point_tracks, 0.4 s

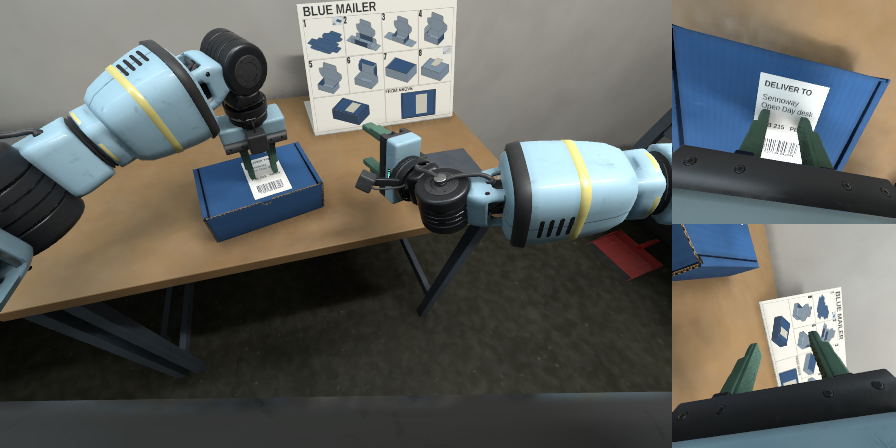R 66 -151 536, -40 -57 71, -9 -75 -66, 60. L -150 -113 569, -2 57 82, 91 -33 25, 36. Base. Head -1 52. Camera 1317, 0 -61 -79
0: (405.5, 172.5, 0.451)
1: (369.3, 163.3, 0.563)
2: (369.0, 124.4, 0.510)
10: (247.8, 116.2, 0.470)
11: (274.7, 164.2, 0.576)
12: (248.1, 171.8, 0.562)
base: (0.000, 0.000, 0.000)
head: (-0.013, 0.911)

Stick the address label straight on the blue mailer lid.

0: (405.4, 172.3, 0.451)
1: (369.2, 163.1, 0.563)
2: (368.9, 124.3, 0.511)
10: (249.0, 115.6, 0.446)
11: (276.9, 166.0, 0.551)
12: (249.1, 174.0, 0.537)
